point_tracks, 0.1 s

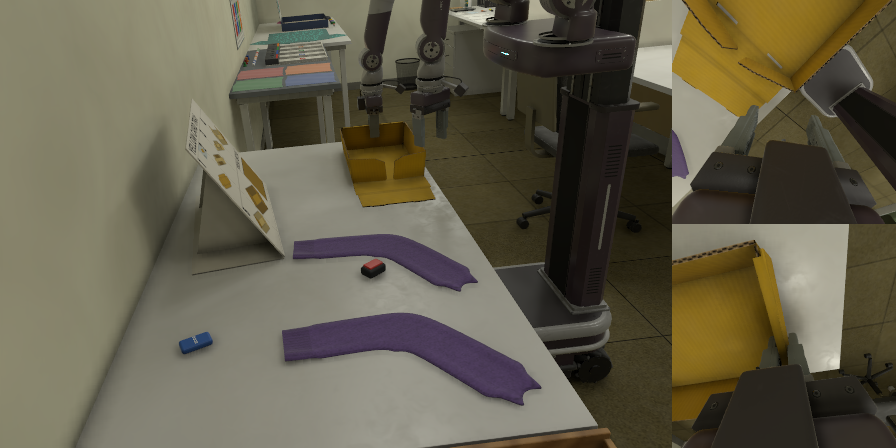R 120 -288 1673, 8 89 45, -7 -44 89, 14. L 243 -222 1368, 9 89 45, 79 -34 51, 70. Base. Camera 556, -8 -89 -45
0: (371.2, 93.2, 1.620)
1: (373.9, 132.9, 1.658)
2: (372.4, 129.8, 1.689)
10: (429.2, 89.8, 1.314)
11: (441.6, 132.1, 1.392)
12: (417.2, 141.1, 1.345)
base: (0.000, 0.000, 0.000)

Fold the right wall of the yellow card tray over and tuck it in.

0: (369.9, 93.4, 1.619)
1: (372.7, 132.9, 1.660)
2: (371.3, 130.2, 1.686)
10: (429.2, 89.9, 1.314)
11: (441.6, 132.2, 1.392)
12: (417.1, 141.1, 1.345)
